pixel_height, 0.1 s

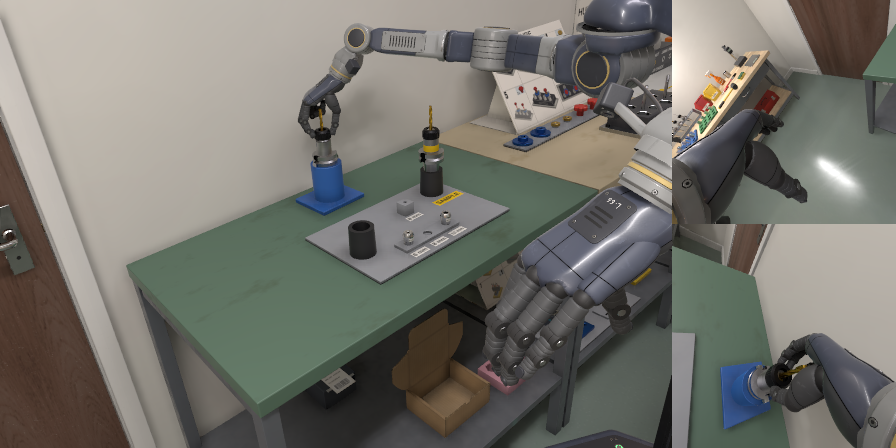R -78 467 1333, 0 100 -1, -100 0 -2, 33, tips 16 23 124, 23 71 125, 6 71 124, -10 40 61, -21 39 56. L 160 332 373, 0 100 0, 97 0 22, 96, tips 15 12 123, 21 -106 124, 4 -106 125, -13 -107 122, -28 -104 102. Base. Camera 660, -5 48 88, 100 9 0

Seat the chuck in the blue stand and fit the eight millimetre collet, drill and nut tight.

R321130194501539500485t503535487i499482496m500484495r500500497l500500499 L558335328 B500500500
